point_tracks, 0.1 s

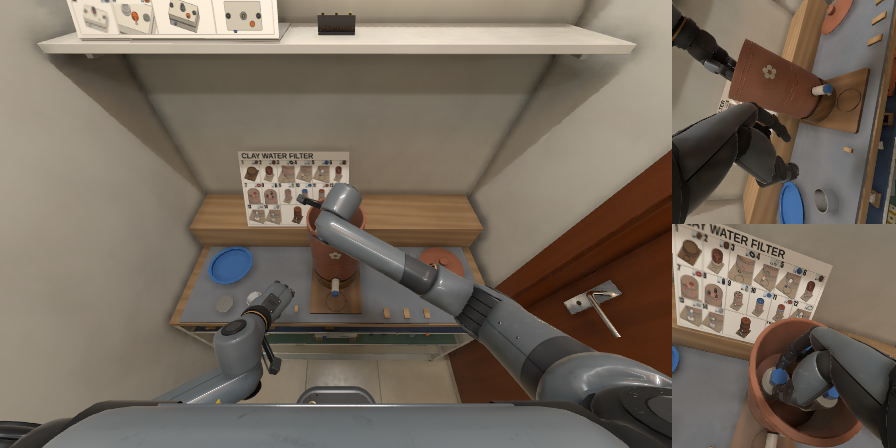R -38 9 698, -32 67 67, 24 -63 74, 10, tips 15 27 123, 25 62 124, 6 45 64, -13 42 57. L -165 218 629, -30 31 90, -58 69 -43, 20, tips 17 -21 124, 26 -72 125, 6 -44 74, -13 -40 66. Base. Head 0 50. Camera 875, 0 -64 -77
0: (335.1, 197.2, 0.617)
1: (321.6, 229.1, 0.687)
2: (324.3, 222.8, 0.709)
3: (0.015, 0.027, 0.123)
4: (0.025, 0.062, 0.124)
5: (0.006, 0.045, 0.064)
6: (-0.013, 0.042, 0.057)
10: (280.0, 300.6, 0.521)
11: (271.5, 306.6, 0.621)
12: (281.3, 294.6, 0.638)
13: (0.017, -0.021, 0.124)
14: (0.026, -0.072, 0.125)
15: (0.006, -0.044, 0.074)
16: (-0.013, -0.040, 0.066)
base: (0.000, 0.000, 0.000)
head: (0.000, 0.873)

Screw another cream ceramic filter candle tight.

0: (335.8, 199.1, 0.615)
1: (321.8, 228.4, 0.691)
2: (324.5, 224.5, 0.706)
3: (0.019, 0.041, 0.120)
4: (0.024, 0.050, 0.120)
5: (0.006, 0.045, 0.063)
6: (-0.013, 0.041, 0.058)
10: (280.2, 300.5, 0.522)
11: (271.6, 306.5, 0.621)
12: (281.5, 294.4, 0.639)
16: (-0.013, -0.041, 0.066)
head: (0.003, 0.872)
